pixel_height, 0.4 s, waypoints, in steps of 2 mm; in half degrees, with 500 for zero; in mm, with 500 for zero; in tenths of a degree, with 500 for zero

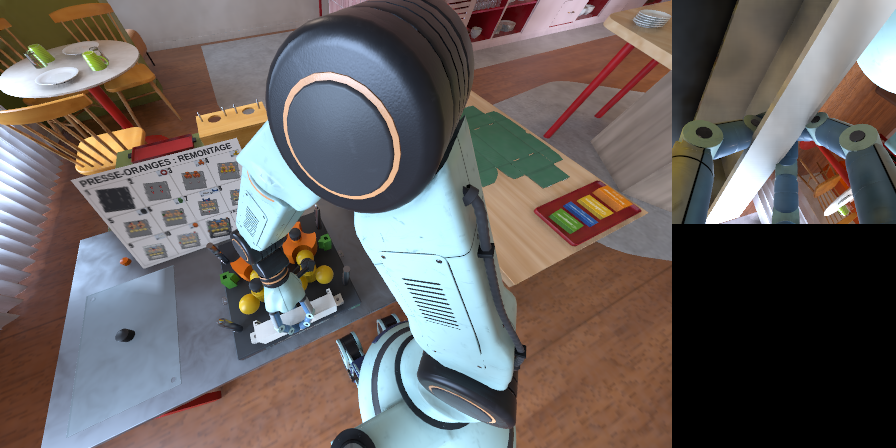R -91 591 87, 23 85 -46, 33 -52 -79, 4, tips 0 -12 145, 7 6 144, -6 6 144. Base. Camera 1489, 0 85 53, 100 0 0

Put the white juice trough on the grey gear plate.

R298323448500500502496t500502499i500498499m500498499 B500500500
